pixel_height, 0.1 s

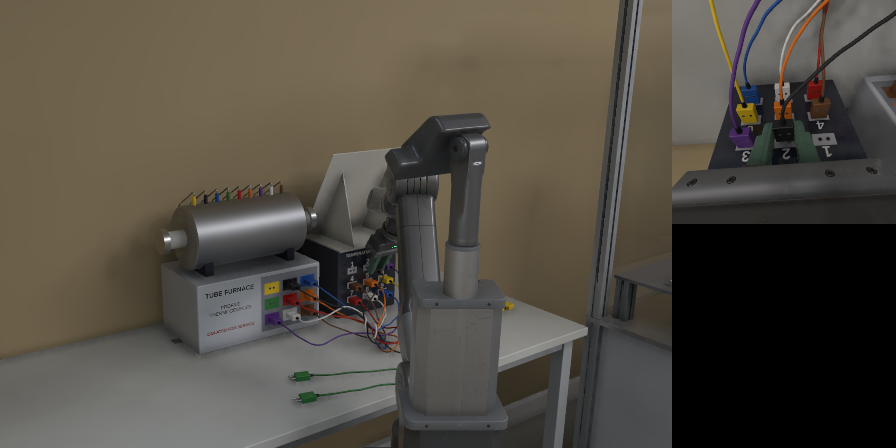R 120 638 1952, -29 87 41, -81 1 -59, 24. Base. Camera 781, 0 25 97, 100 -1 0

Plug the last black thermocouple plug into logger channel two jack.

R374267142500500500476 B500500500
